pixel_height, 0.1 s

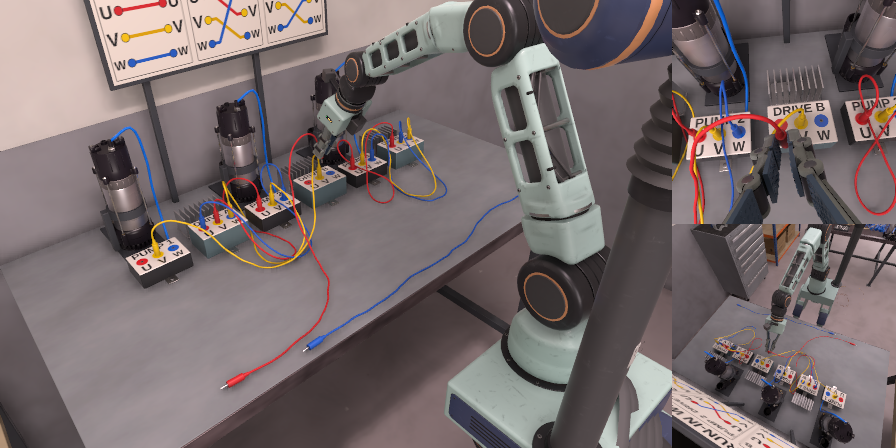R -52 542 1108, -35 81 47, 68 -12 72, 11. Base. Camera 715, -2 56 83, 100 4 0

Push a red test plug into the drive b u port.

R311154143503513518489 B500500500
